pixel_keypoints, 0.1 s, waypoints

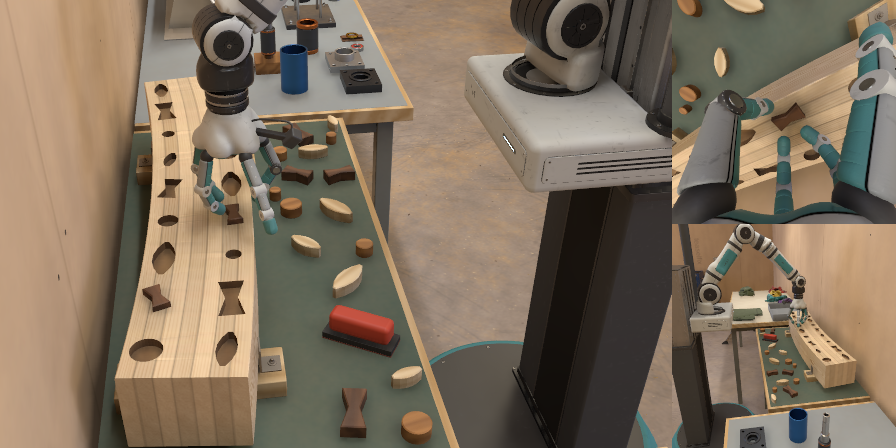R -151 -40 1222, 0 83 56, -97 14 -22, 44, tips 0 -33 146, 106 -35 135, 18 25 146, -16 21 146, -107 -35 134. Base. Camera 826, 0 -83 -56

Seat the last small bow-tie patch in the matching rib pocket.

R404351513428453512389461513t500504500i506498495m500498501r499502500l495499495 B500500500
